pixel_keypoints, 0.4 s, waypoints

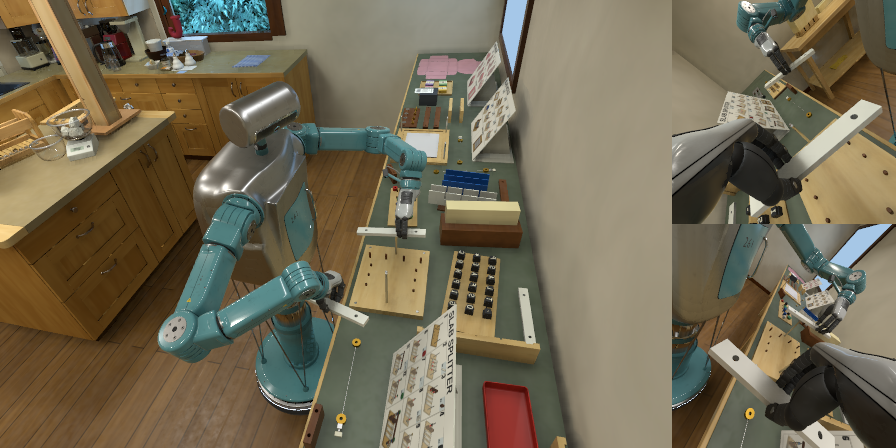R -14 210 1031, 10 77 63, 54 -57 62, 22, tips 15 26 124, 20 63 126, 5 63 125. L 211 21 1229, 9 77 63, 25 -63 74, 22, tips 15 -28 124, 21 -65 125, 4 -65 125. Base. Camera 1893, -9 -77 -63

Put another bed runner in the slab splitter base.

R489569500490621504497610496t502526491i500482494m500490496 L568515550565552541564560550t503474491i500517494m500510496 B500500500
